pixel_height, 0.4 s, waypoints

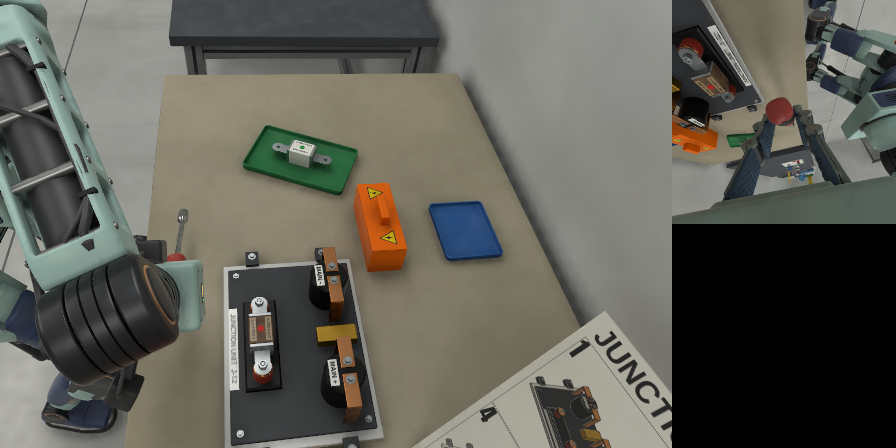R -148 533 331, -11 80 59, -99 -1 -16, 33. Camera 674, 7 77 63, 100 -9 0

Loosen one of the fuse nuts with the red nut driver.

R193236236445502492468
